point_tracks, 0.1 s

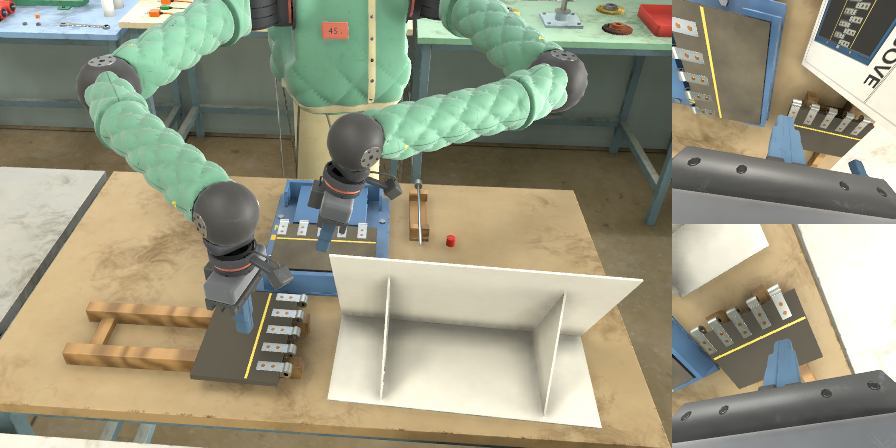R -141 153 1000, 3 81 59, -34 57 -75, 0. L -22 33 1112, -25 76 60, -10 60 -79, 0. Base. Camera 839, 0 -80 -60
0: (233.9, 262.7, 0.929)
1: (246.5, 318.3, 1.008)
2: (240.7, 327.1, 0.993)
10: (340.1, 186.9, 1.039)
11: (321.6, 246.0, 1.104)
12: (323.0, 238.7, 1.120)
base: (0.000, 0.000, 0.000)

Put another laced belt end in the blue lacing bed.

0: (221.6, 290.2, 0.899)
1: (233.4, 344.8, 0.978)
2: (229.1, 354.7, 0.963)
10: (307.0, 196.4, 1.057)
11: (290.6, 254.0, 1.121)
12: (292.6, 246.6, 1.137)
